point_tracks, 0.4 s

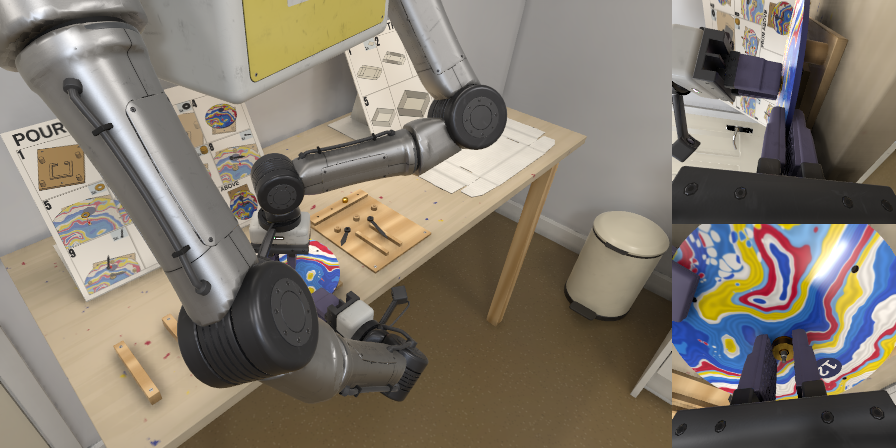R -93 73 828, -1 78 63, -100 -3 1, 19. L -30 130 788, -68 -47 56, -1 78 63, 4. Base. Camera 624, 1 -78 -63
0: (278.2, 210.2, 0.753)
1: (293.5, 264.7, 0.828)
2: (271.6, 264.1, 0.828)
10: (368.8, 343.7, 0.721)
11: (317.2, 304.8, 0.796)
12: (317.1, 295.2, 0.781)
base: (0.000, 0.000, 0.000)

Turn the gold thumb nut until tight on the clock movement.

0: (278.2, 210.2, 0.752)
1: (285.5, 267.5, 0.821)
2: (279.6, 261.1, 0.834)
10: (368.5, 343.5, 0.722)
11: (317.0, 303.8, 0.795)
12: (316.9, 295.8, 0.783)
